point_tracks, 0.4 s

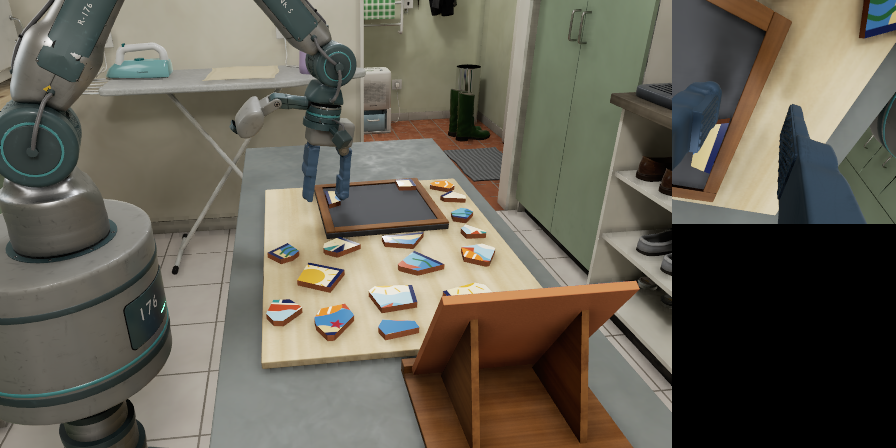R -47 -59 1080, -15 91 39, -95 -2 -32, 51. Base. Camera 1355, -2 -90 -44
0: (319.3, 132.4, 1.034)
1: (328.1, 193.3, 1.092)
2: (292.7, 191.9, 1.069)
base: (0.000, 0.000, 0.000)

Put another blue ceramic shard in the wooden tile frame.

0: (281.9, 153.1, 0.943)
1: (295.6, 216.6, 1.006)
2: (259.4, 221.4, 0.969)
